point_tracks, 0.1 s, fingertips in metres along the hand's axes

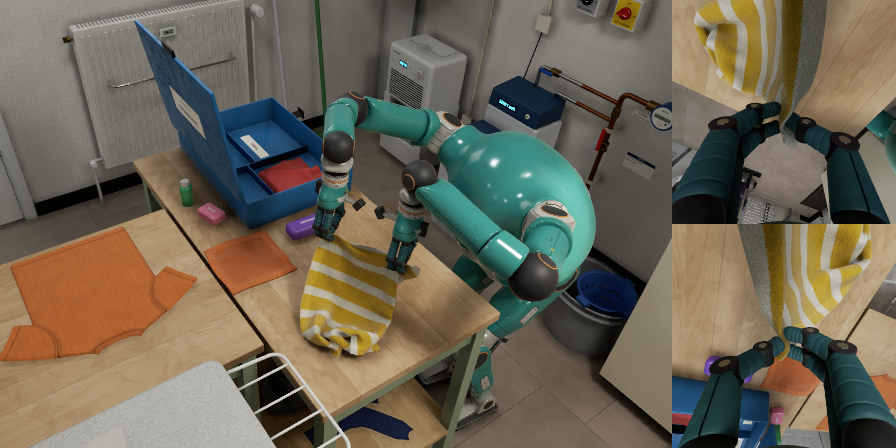R -16 22 1446, -9 81 58, -53 46 -72, 0, tips 0 -7 142, 12 7 144, -12 8 144. L 149 93 1372, -9 81 58, 52 -45 72, 1, tips 0 8 142, 12 -11 145, -12 -9 144. Base. Camera 1925, 4 -76 -64
0: (332.8, 190.4, 1.376)
1: (330.5, 230.2, 1.453)
2: (326.1, 234.1, 1.439)
3 thumb: (0.000, -0.007, 0.142)
4 index: (0.012, 0.007, 0.144)
5 middle: (-0.012, 0.008, 0.144)
10: (408.8, 221.2, 1.303)
11: (402.1, 261.5, 1.380)
12: (398.1, 266.1, 1.365)
13 thumb: (0.000, 0.008, 0.142)
14 index: (0.012, -0.011, 0.145)
15 middle: (-0.012, -0.009, 0.144)
base: (0.000, 0.000, 0.000)

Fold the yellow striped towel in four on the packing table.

0: (334.5, 178.5, 1.358)
1: (331.1, 220.2, 1.433)
2: (326.3, 223.6, 1.419)
3 thumb: (0.000, 0.016, 0.127)
4 index: (0.012, -0.011, 0.134)
5 middle: (-0.012, -0.011, 0.135)
10: (409.7, 211.1, 1.280)
11: (401.9, 253.8, 1.354)
12: (397.5, 257.7, 1.339)
13 thumb: (0.000, -0.016, 0.127)
14 index: (0.012, 0.011, 0.134)
15 middle: (-0.012, 0.010, 0.135)
